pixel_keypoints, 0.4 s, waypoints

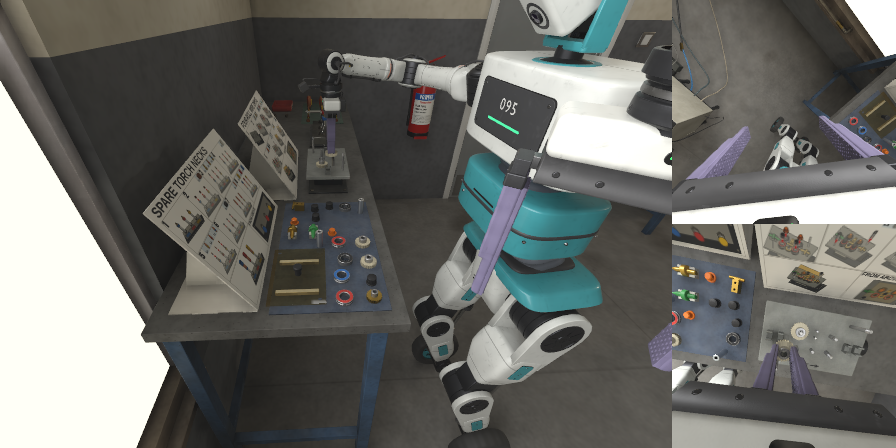R -17 -257 1019, -1 81 58, -9 -58 81, 21. L 204 77 270, -1 81 59, -84 -33 44, 128. Base. Camera 542, 1 -81 -59

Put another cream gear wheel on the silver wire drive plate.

R496331530497386533496381524 L807452499640576501835691498 B500500500
